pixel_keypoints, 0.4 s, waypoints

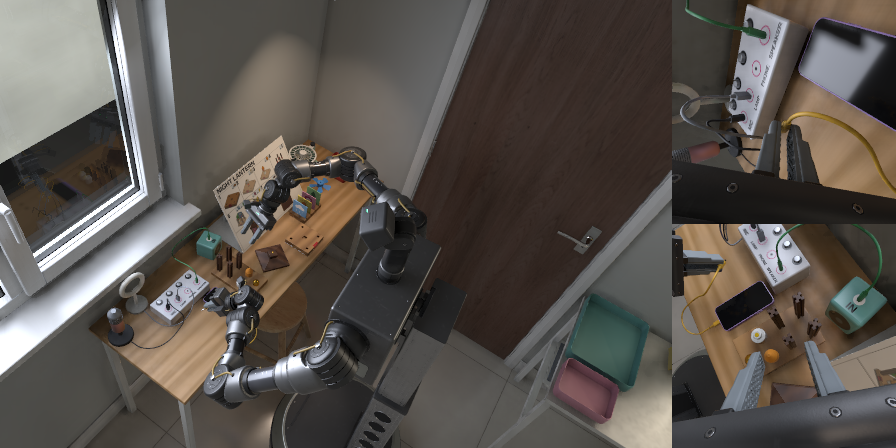R -320 44 1950, -54 76 36, -63 -65 43, 45. L -443 290 1865, -77 21 60, 54 73 43, 9. Base. Camera 1744, 15 -64 -76

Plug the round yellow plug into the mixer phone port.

R428479500 L398611502377620501373617502 B500500500
